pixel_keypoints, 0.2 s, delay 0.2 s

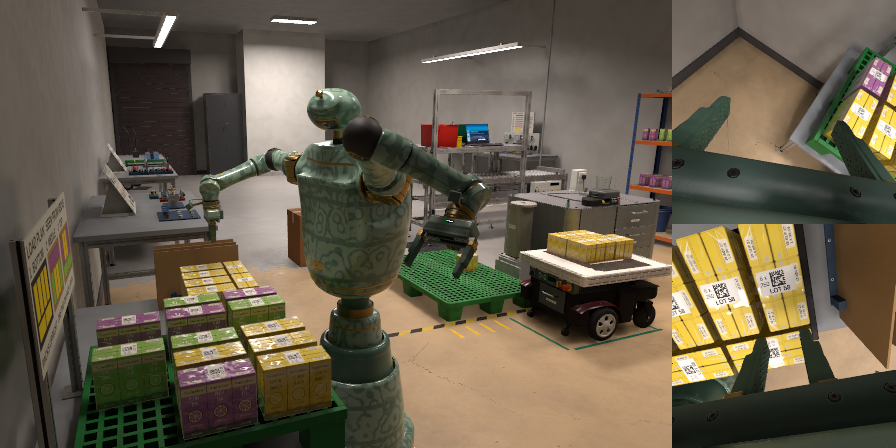R -495 56 2004, 0 98 21, -38 -20 91, 34. L 208 90 1078, -51 76 -40, -73 -15 66, 110. Base. Camera 838, 0 -98 -22

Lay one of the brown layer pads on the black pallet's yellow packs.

R376468529379513529377508529 L618498500 B500500500
